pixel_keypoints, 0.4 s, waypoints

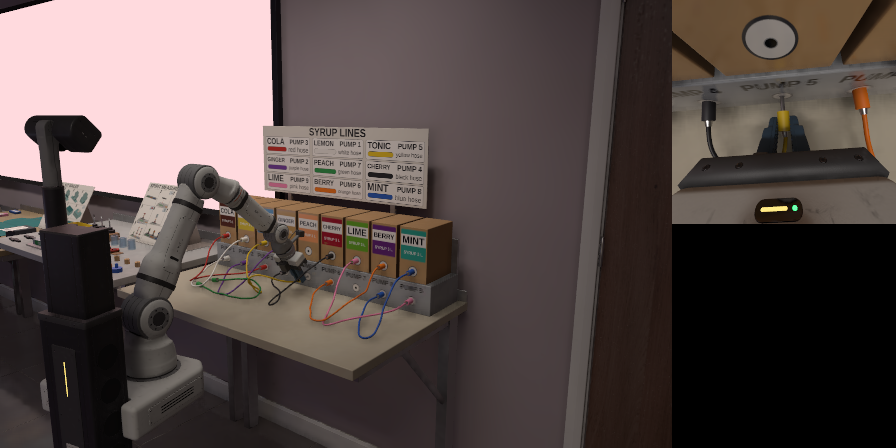R -131 196 2042, 33 75 58, 79 12 -60, 16. Base. Camera 639, 0 -98 -20

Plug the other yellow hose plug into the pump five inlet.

R453544504463578502467579507 B501500500
